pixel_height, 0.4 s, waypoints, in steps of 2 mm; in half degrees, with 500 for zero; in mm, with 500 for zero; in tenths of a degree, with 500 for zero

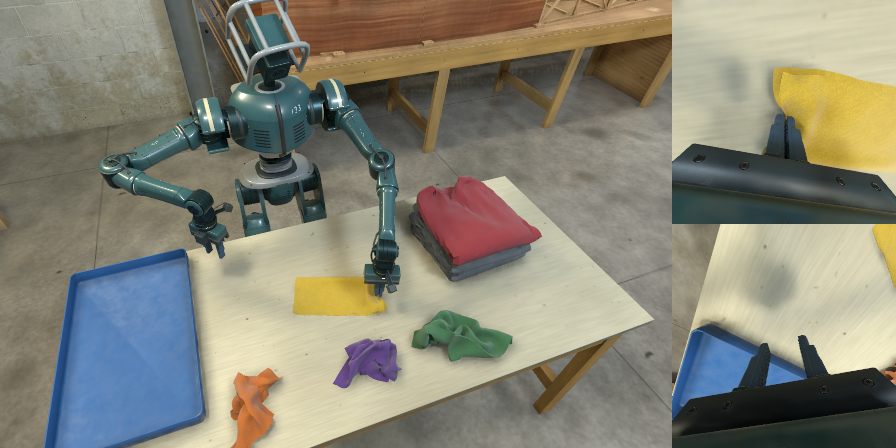R -387 975 867, 1 100 -1, 89 -1 -45, 40. L 143 1111 807, -4 100 0, -100 -4 1, 2. Base. Camera 1938, 0 70 71, 100 0 0

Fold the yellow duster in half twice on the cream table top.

R214251482 L377287423500500496503 B500500500
